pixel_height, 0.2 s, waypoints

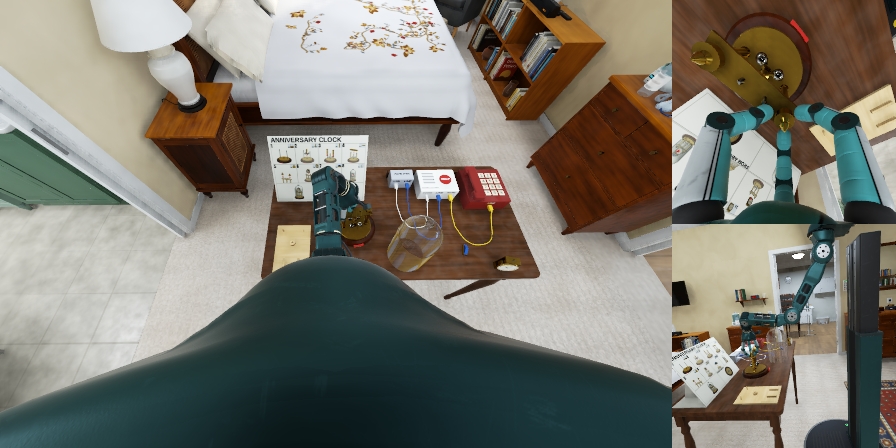R 32 759 453, 0 100 0, -92 0 -40, 29, tips 0 -24 153, 20 12 152, -19 11 152. Base. Head -3 62. Camera 917, 0 89 46, 100 0 0

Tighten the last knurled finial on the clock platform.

R343211158500443500501t500500500i499500500m499501501 B500500500
